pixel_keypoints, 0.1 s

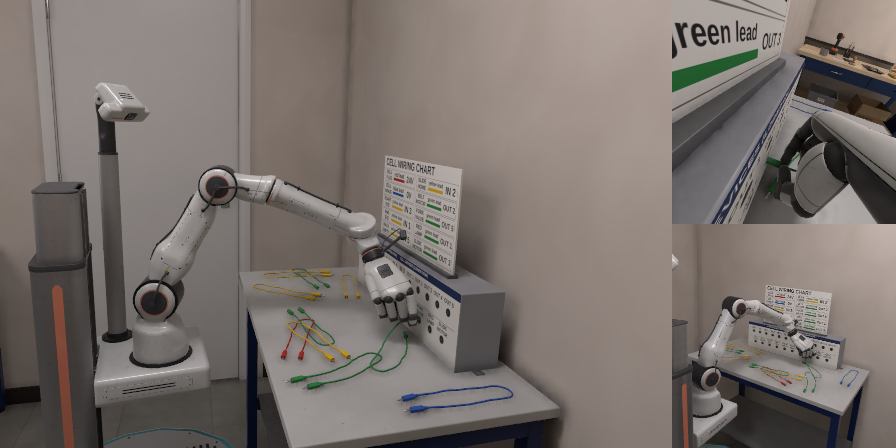R 198 273 1336, 28 91 29, 25 22 -94, 0, tips 23 56 155, 26 78 158, 9 64 89, -14 60 80, -31 59 73. Base. Camera 573, 4 -98 -20

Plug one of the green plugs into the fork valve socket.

R562588500571643500574648500t505520488i505478486m500500500r500501499l501500501 B500500500
